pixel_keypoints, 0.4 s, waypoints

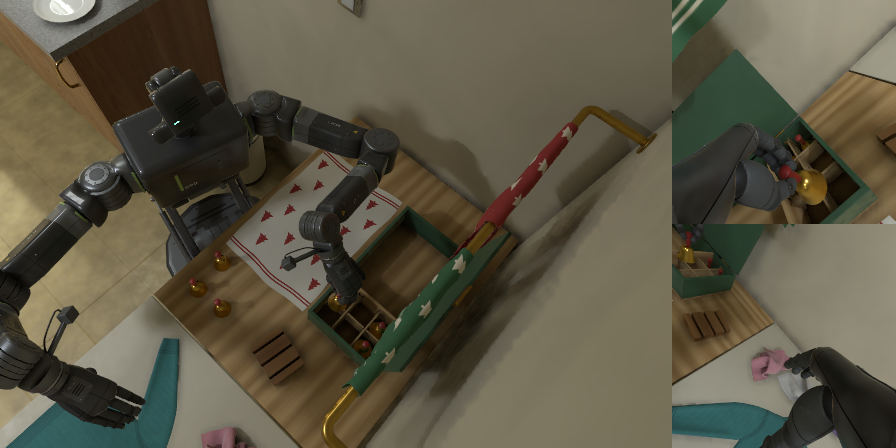R -447 336 904, -7 41 91, 90 42 -13, 96, tips 15 -12 123, 21 106 124, 4 106 125, -13 107 122, -28 104 102. L 11 175 1125, -4 45 89, -63 -70 33, 3, tips 15 -37 124, 24 -57 125, 6 -52 125, -10 -43 56, -22 -41 51. Base. Camera 2052, 7 -41 -91

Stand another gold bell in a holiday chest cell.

R253739500255727500303767500t500500500i500500500m500500500r500500500l500500500 L533589516526609513530615516t501488496i497509496m500504498r500500500l501501501 B500500500
